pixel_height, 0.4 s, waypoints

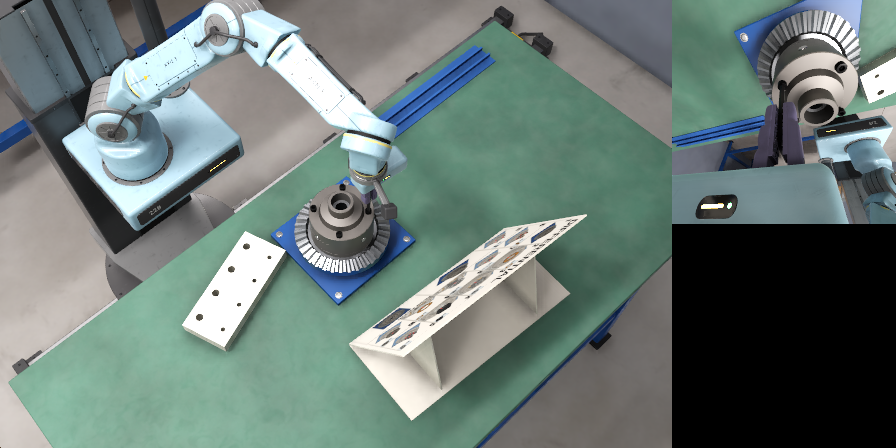R 13 1267 778, -1 100 1, -81 0 -58, 5. Base. Camera 1453, -3 87 49, 100 4 0

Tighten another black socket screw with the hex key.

R367195184499563499495 B500499500
